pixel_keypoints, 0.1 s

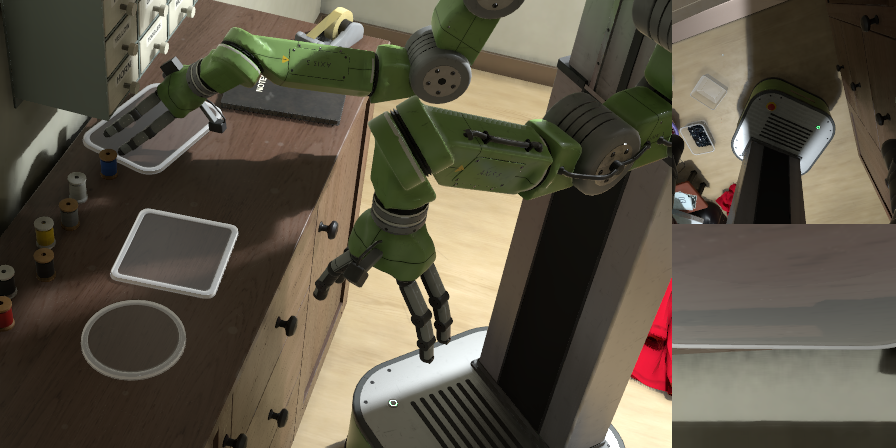R -324 -188 1872, -72 27 64, -40 59 -70, 126, tips 18 -92 134, 18 94 133, -18 92 134, -18 -92 134. L 53 102 1293, -9 73 67, -81 -45 38, 126, tips 18 74 147, 18 -74 147, -18 -74 147, -18 74 147. Camera 1170, 9 -74 -67

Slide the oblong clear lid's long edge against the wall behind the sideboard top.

R359284515332290512292358511t501503503i500498502m500501499r500499499 L556517500493585500596674500i500500500m500500500
